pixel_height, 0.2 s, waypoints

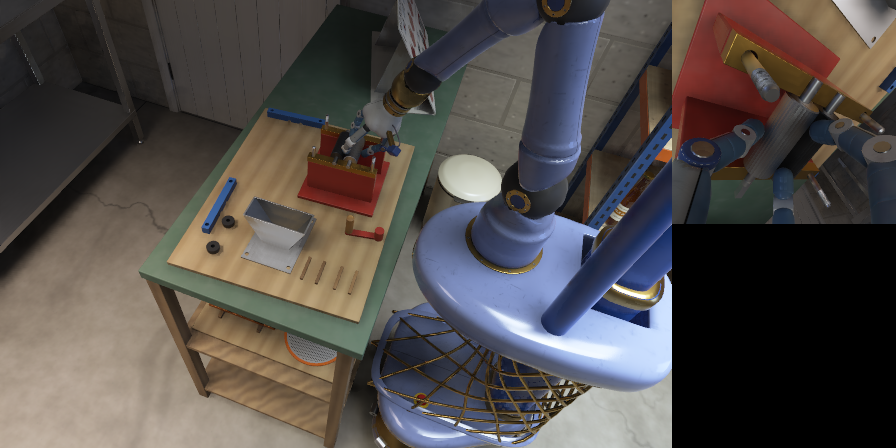R 95 793 853, -43 89 14, -86 -45 24, 44, tips 0 -27 152, 27 17 147, -28 15 148. Base. Camera 938, 5 79 61, 100 -6 0

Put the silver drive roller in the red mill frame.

R357143149500500500504t500497499i502501500m497501500 B500500500
